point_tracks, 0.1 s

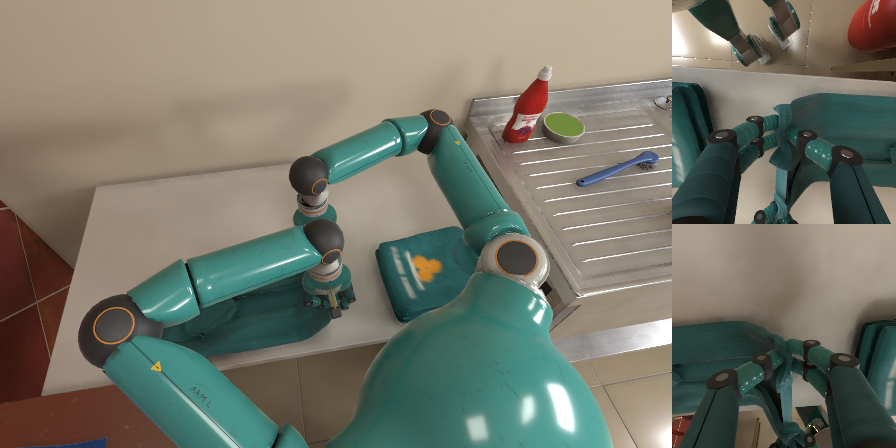R -39 53 890, 4 60 80, 98 -17 7, 1, tips 0 -9 143, 12 9 145, -12 9 145. L -12 166 806, 4 59 80, -98 18 -8, 3, tips 0 9 143, 12 -10 145, -12 -11 145. Base. Camera 842, 0 -60 -80
0: (313.5, 213.8, 0.794)
1: (313.6, 246.8, 0.890)
2: (322.5, 245.2, 0.891)
3: (0.000, -0.009, 0.143)
4: (0.012, 0.009, 0.145)
5: (-0.012, 0.009, 0.145)
10: (325.5, 275.0, 0.709)
11: (323.8, 304.1, 0.805)
12: (334.6, 301.9, 0.807)
13: (0.000, 0.009, 0.143)
14: (0.012, -0.010, 0.145)
15: (-0.012, -0.011, 0.145)
base: (0.000, 0.000, 0.000)

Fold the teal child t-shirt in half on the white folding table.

0: (303.5, 209.9, 0.779)
1: (306.3, 243.6, 0.875)
2: (315.0, 241.9, 0.876)
3: (0.000, -0.001, 0.140)
4: (0.012, 0.003, 0.143)
5: (-0.012, 0.001, 0.142)
10: (314.6, 271.4, 0.694)
11: (315.9, 301.5, 0.790)
12: (325.5, 299.5, 0.791)
13: (0.000, 0.002, 0.140)
14: (0.012, -0.004, 0.142)
15: (-0.012, -0.003, 0.142)
